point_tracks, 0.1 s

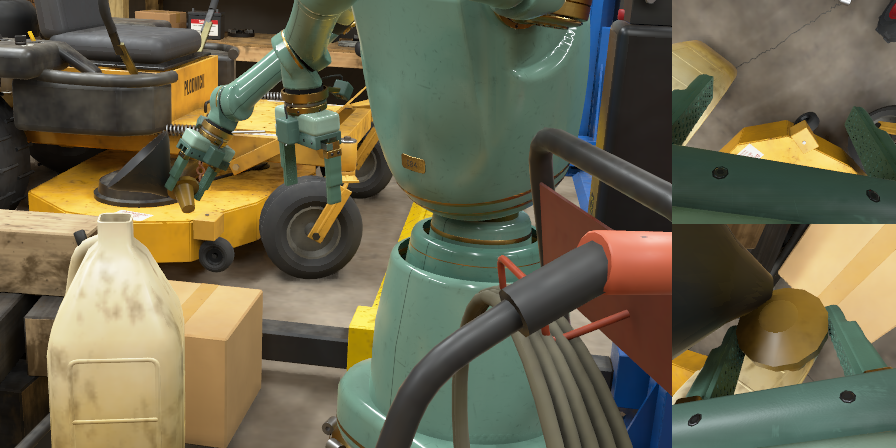R -319 -73 1951, -50 85 15, 65 25 72, 66. L -37 -58 1417, 6 93 36, 57 27 -78, 110. Camera 1054, 4 -96 -29
0: (210.9, 138.8, 1.933)
1: (167.9, 182.4, 1.920)
2: (199.0, 193.8, 1.981)
10: (304.9, 108.6, 1.374)
11: (334.8, 195.3, 1.367)
12: (288.0, 175.4, 1.468)

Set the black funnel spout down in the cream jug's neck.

0: (207.4, 132.6, 1.907)
1: (164.4, 176.3, 1.897)
2: (191.2, 186.5, 1.955)
10: (305.2, 108.6, 1.374)
11: (335.0, 195.3, 1.367)
12: (288.2, 175.5, 1.468)
